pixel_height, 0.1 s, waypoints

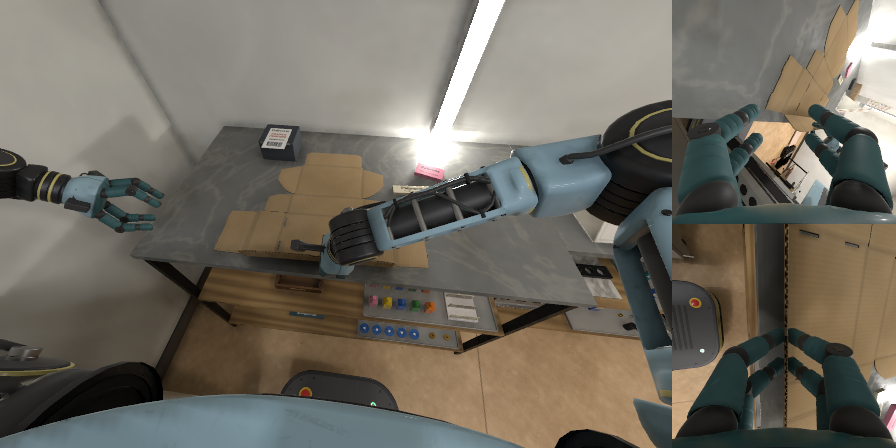R -11 483 265, -18 92 35, 8 -34 94, 0, tips 19 -4 131, 19 9 131, -19 8 131, -19 -5 130. L -424 415 353, 76 64 16, 54 -74 39, 50, tips 19 33 131, 19 -33 131, -19 -33 131, -19 33 131. Base. Head 7 53. Camera 538, 0 80 60, 100 0 0

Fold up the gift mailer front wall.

R330258054499500500501t500517491i500475485m500475486r500519489 L186215091490522479501i500500500m500499500r500500500 B500500500 E501499
